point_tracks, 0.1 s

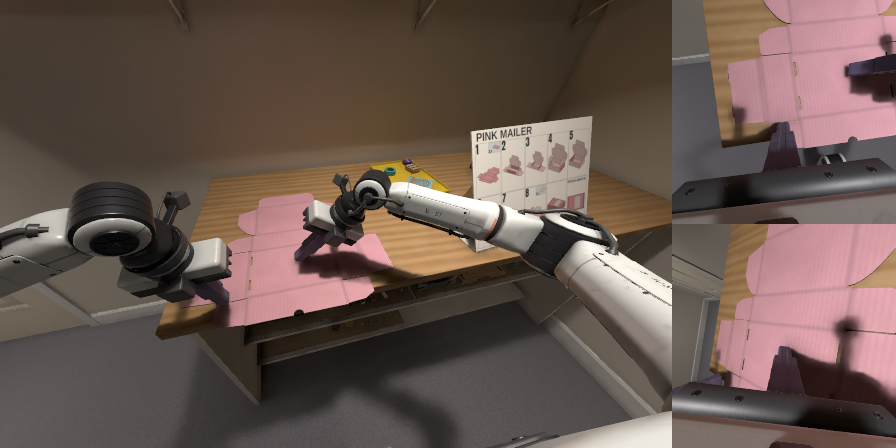R -90 78 561, -61 55 57, 79 32 53, 0. L -226 145 443, 1 58 82, 97 -21 13, 0. Base. Head -14 40. Camera 1258, 0 -77 -64
0: (327.3, 228.5, 0.493)
1: (295.6, 253.1, 0.556)
2: (302.5, 255.0, 0.567)
10: (187.5, 271.9, 0.345)
11: (226.1, 295.0, 0.444)
12: (215.6, 297.5, 0.442)
base: (0.000, 0.000, 0.000)
head: (-0.249, 0.701)

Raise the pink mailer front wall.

0: (326.1, 234.5, 0.500)
1: (295.5, 259.3, 0.563)
2: (302.5, 261.1, 0.573)
10: (200.9, 292.3, 0.318)
11: (237.1, 309.6, 0.420)
12: (225.9, 312.3, 0.417)
